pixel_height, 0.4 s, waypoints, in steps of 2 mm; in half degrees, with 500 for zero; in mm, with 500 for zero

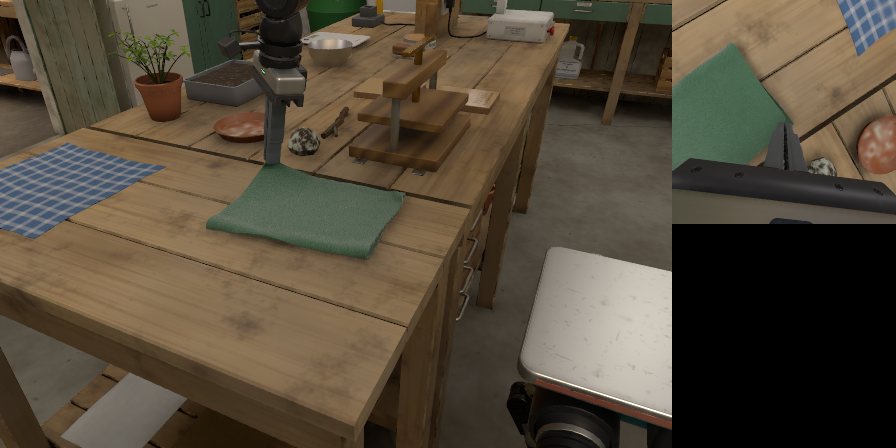R -121 377 838, -16 99 6, -39 -12 91, 3. Camera 1280, -1 53 85, 100 2 0

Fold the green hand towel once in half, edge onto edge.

R271158448500499500502
